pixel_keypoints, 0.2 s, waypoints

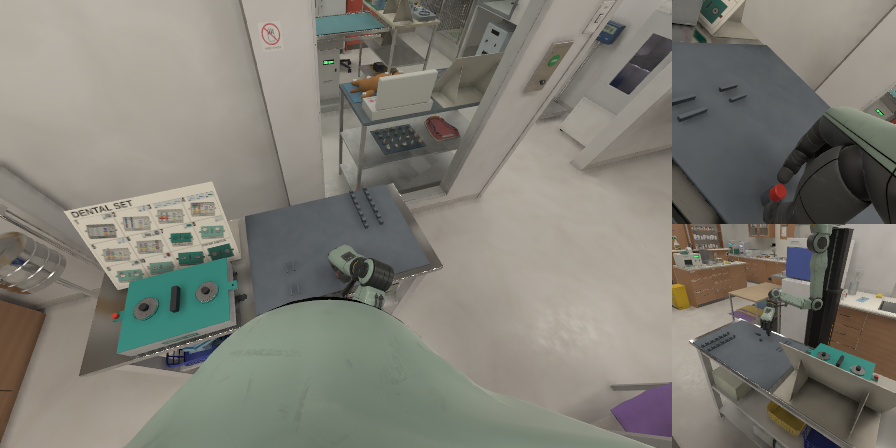R 11 170 854, -3 54 84, -53 -72 44, 12, tips 20 34 149, 21 79 150, 8 52 90, -13 48 79. Base. Camera 1699, 0 -57 -82

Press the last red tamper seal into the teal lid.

R504550500504575503501568497t500505500i501494500m500500500r500500500
